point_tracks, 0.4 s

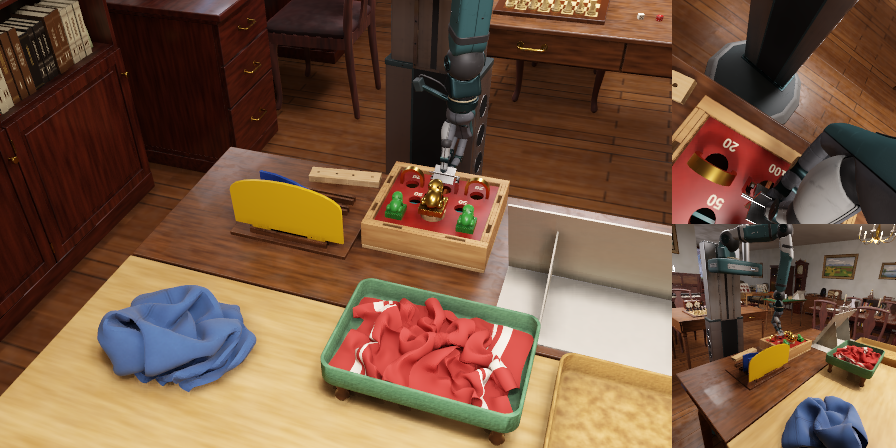R 235 -122 1523, -29 95 8, 46 6 88, 0, tips 13 36 124, 18 46 124, 5 50 124. Base. Camera 972, -5 -78 -62
0: (461.0, 112.3, 1.513)
1: (442.7, 165.6, 1.514)
2: (445.7, 166.8, 1.532)
3: (0.013, 0.036, 0.124)
4: (0.018, 0.046, 0.124)
5: (0.005, 0.050, 0.124)
base: (0.000, 0.000, 0.000)

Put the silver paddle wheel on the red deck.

0: (461.6, 113.6, 1.519)
1: (442.7, 166.6, 1.521)
2: (445.8, 167.7, 1.539)
3: (0.017, 0.053, 0.117)
4: (0.020, 0.035, 0.119)
5: (0.005, 0.045, 0.122)
